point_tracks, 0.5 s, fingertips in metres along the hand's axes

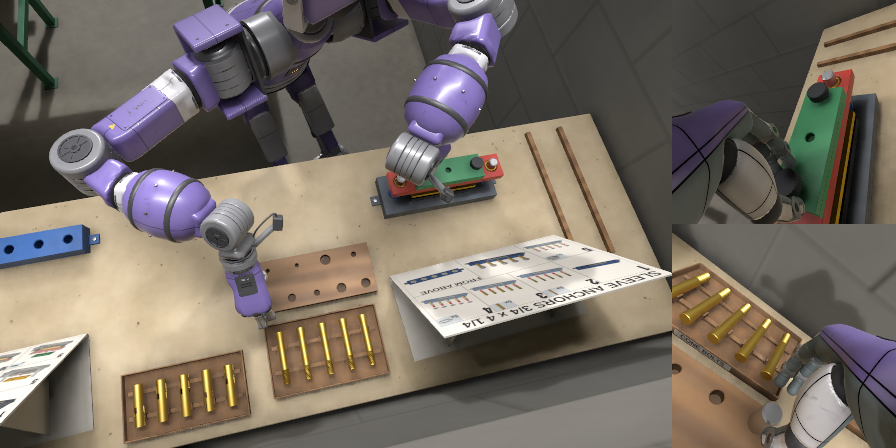R -149 155 826, -4 31 95, 24 93 -29, 41, tips 15 19 124, 24 75 125, 6 75 125, -10 40 66. L 191 -115 865, -4 31 95, -61 75 -27, 27, tips 15 -25 125, 24 -68 125, 6 -67 126, -10 -40 66. Base. Camera 920, 4 -31 -95
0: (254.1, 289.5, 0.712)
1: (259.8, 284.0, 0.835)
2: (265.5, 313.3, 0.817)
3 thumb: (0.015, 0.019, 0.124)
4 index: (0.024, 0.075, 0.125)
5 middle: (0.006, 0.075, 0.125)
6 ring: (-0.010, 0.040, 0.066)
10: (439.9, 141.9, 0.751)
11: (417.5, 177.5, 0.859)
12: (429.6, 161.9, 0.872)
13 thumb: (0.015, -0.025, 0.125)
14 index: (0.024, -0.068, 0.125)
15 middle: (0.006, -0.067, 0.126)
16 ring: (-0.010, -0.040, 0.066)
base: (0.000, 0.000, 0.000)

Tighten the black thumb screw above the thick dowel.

0: (254.0, 289.4, 0.712)
1: (259.7, 283.8, 0.834)
2: (265.4, 313.3, 0.816)
6 ring: (-0.010, 0.040, 0.065)
10: (439.7, 141.8, 0.751)
11: (420.1, 174.1, 0.862)
12: (426.9, 165.2, 0.869)
13 thumb: (0.016, -0.037, 0.122)
14 index: (0.023, -0.060, 0.124)
15 middle: (0.006, -0.058, 0.123)
16 ring: (-0.010, -0.040, 0.064)
